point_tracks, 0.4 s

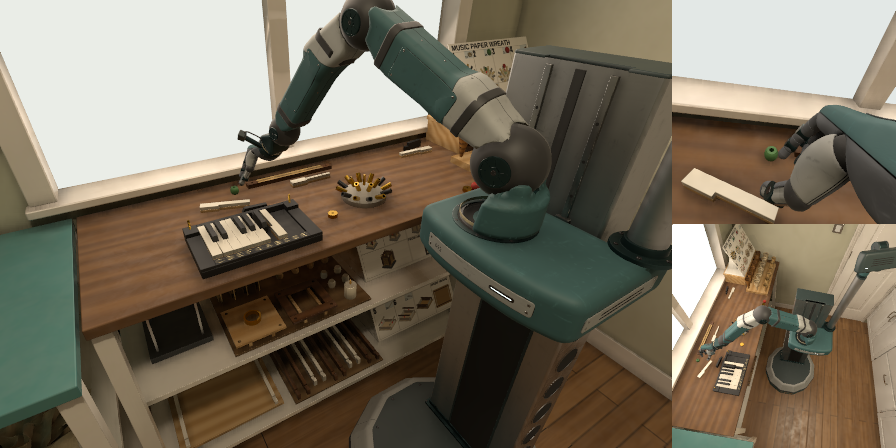R -268 -134 1126, -52 77 36, -20 -52 83, 20, tips 15 22 124, 15 71 125, 6 43 74. Base. Camera 574, 0 -84 -54
0: (260.4, 140.6, 1.082)
1: (241.5, 179.2, 1.109)
2: (241.5, 173.3, 1.143)
3: (0.015, 0.022, 0.124)
4: (0.015, 0.071, 0.125)
5: (0.006, 0.043, 0.074)
base: (0.000, 0.000, 0.000)

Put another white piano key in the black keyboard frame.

0: (260.1, 140.8, 1.082)
1: (241.2, 179.4, 1.109)
2: (241.2, 173.5, 1.143)
4: (0.015, 0.072, 0.125)
5: (0.007, 0.043, 0.073)
base: (0.061, 0.000, 0.001)
